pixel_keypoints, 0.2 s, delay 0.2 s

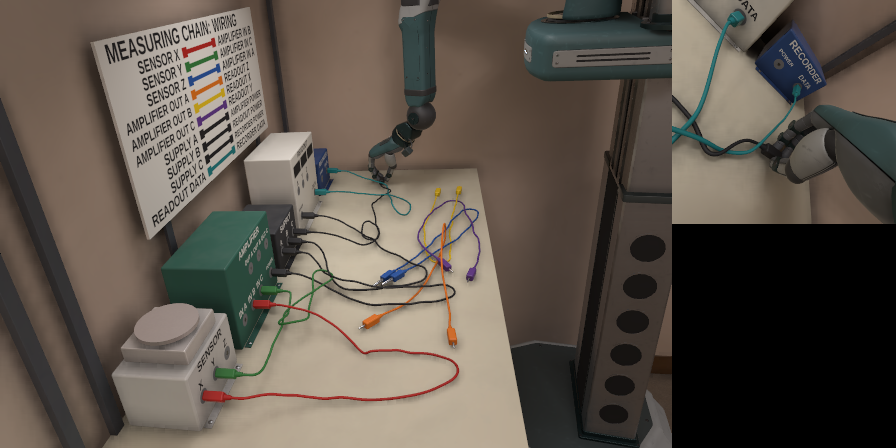R 140 -138 1494, 12 77 62, -88 -21 42, 7, tips 16 38 123, 24 61 125, 6 59 124. Base. Camera 567, -9 -89 -44

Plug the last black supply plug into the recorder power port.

R551372517556426517551424515t500511496i499493498m500493497 B500500500
